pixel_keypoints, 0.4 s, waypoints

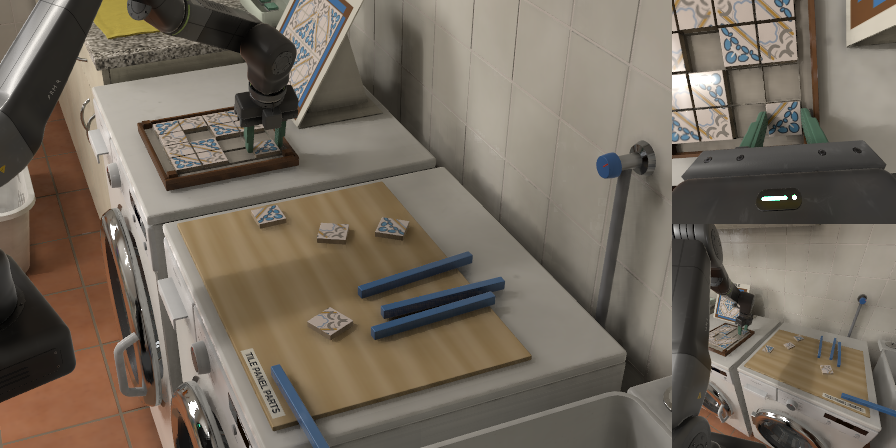R -139 -157 1914, -10 65 75, 93 -20 30, 48. Base. Camera 928, -1 -84 -54

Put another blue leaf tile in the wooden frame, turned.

R431308500408383499447372501
